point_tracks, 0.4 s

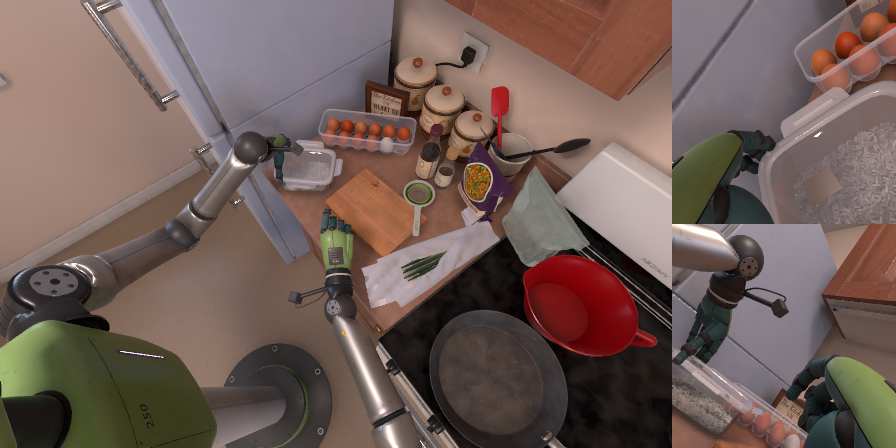R -15 5 826, 0 -48 88, -9 -87 -48, 41, tips 15 9 117, 15 86 118, 6 44 74, -10 40 66, -22 39 60. L -156 -181 959, 8 45 89, -9 89 -45, 96, tips 15 16 121, 21 -115 119, 4 -112 122, -12 -107 121, -28 -105 102. Camera 830, -8 -45 -89
0: (328.5, 250.7, 0.721)
1: (330.4, 235.0, 0.841)
2: (328.0, 214.4, 0.812)
3: (0.015, 0.009, 0.117)
4: (0.015, 0.086, 0.118)
5: (0.006, 0.044, 0.074)
6: (-0.010, 0.040, 0.066)
7: (-0.022, 0.039, 0.060)
10: (272.9, 134.7, 0.852)
11: (279.8, 178.6, 0.933)
12: (286.0, 147.4, 0.984)
13: (0.015, 0.016, 0.121)
14: (0.021, -0.115, 0.119)
15: (0.004, -0.112, 0.122)
16: (-0.012, -0.107, 0.121)
17: (-0.028, -0.105, 0.102)

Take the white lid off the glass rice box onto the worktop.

5: (0.006, 0.043, 0.073)
7: (-0.021, 0.039, 0.060)
10: (271.5, 130.6, 0.837)
11: (278.6, 175.6, 0.918)
12: (284.9, 144.1, 0.970)
13: (0.015, 0.008, 0.122)
14: (0.020, -0.103, 0.123)
15: (0.004, -0.108, 0.123)
16: (-0.012, -0.108, 0.121)
